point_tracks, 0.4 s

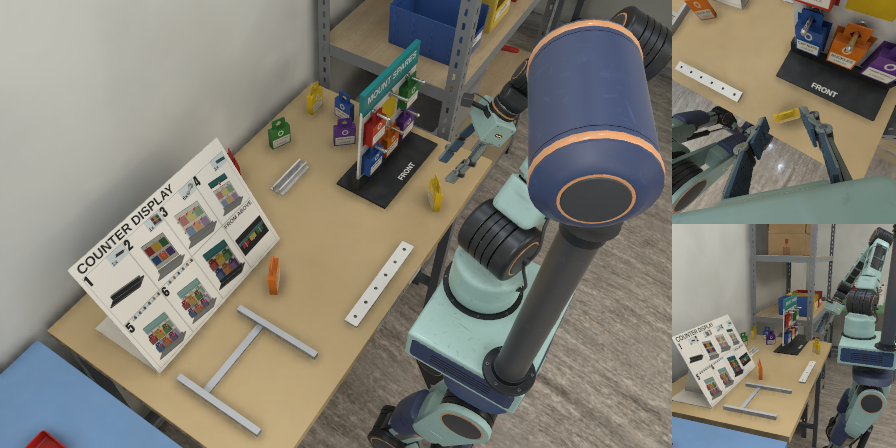R 275 -140 1460, -49 59 65, -13 -78 61, 56. Base. Camera 2018, 0 -62 -79
0: (482.1, 130.0, 1.383)
1: (453.8, 176.1, 1.437)
2: (445.9, 153.0, 1.483)
base: (0.000, 0.000, 0.000)

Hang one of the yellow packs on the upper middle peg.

0: (475.2, 141.1, 1.410)
1: (448.3, 186.3, 1.464)
2: (440.2, 163.4, 1.511)
